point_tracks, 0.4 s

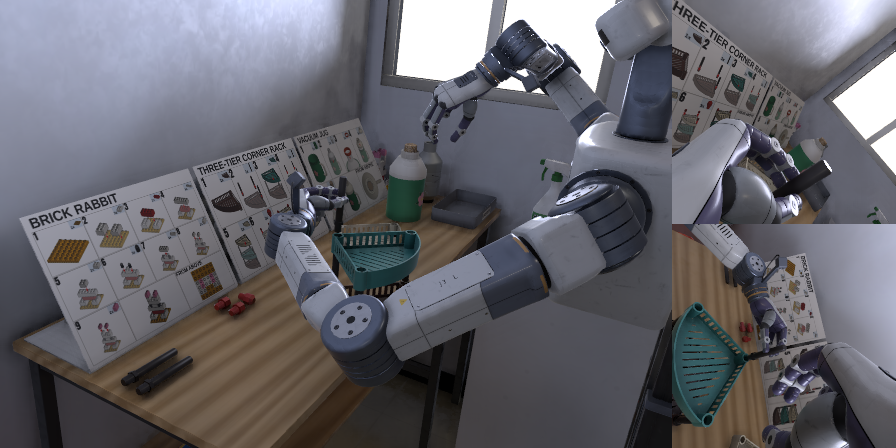R 220 -179 1183, -16 75 64, -96 2 -27, 30, tips 15 24 124, 24 69 125, 7 69 125, -10 41 66, -21 39 60. L 5 -56 1237, 80 -15 58, 59 35 -73, 10, tips 14 -32 125, 24 -58 125, 6 -57 125, -10 -43 56, -22 -42 51. Camera 659, 6 -93 -36
0: (460.9, 81.4, 1.106)
1: (454.4, 135.0, 1.189)
2: (432.0, 134.6, 1.176)
3: (0.015, 0.024, 0.124)
4: (0.024, 0.069, 0.125)
5: (0.007, 0.069, 0.125)
6: (-0.010, 0.041, 0.066)
7: (-0.021, 0.039, 0.060)
10: (289.4, 204.1, 1.167)
11: (341.3, 199.0, 1.226)
12: (333.0, 194.5, 1.248)
13: (0.014, -0.032, 0.125)
14: (0.024, -0.058, 0.125)
15: (0.006, -0.057, 0.125)
16: (-0.010, -0.043, 0.056)
17: (-0.022, -0.042, 0.051)

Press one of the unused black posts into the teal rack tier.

0: (460.8, 81.5, 1.106)
1: (454.4, 135.1, 1.189)
2: (431.9, 134.7, 1.176)
4: (0.025, 0.069, 0.125)
6: (-0.010, 0.041, 0.065)
10: (289.0, 211.2, 1.170)
11: (339.6, 204.2, 1.231)
12: (334.0, 201.0, 1.246)
13: (0.017, -0.058, 0.115)
14: (0.021, -0.046, 0.121)
15: (0.005, -0.045, 0.118)
16: (-0.011, -0.043, 0.056)
17: (-0.021, -0.041, 0.051)
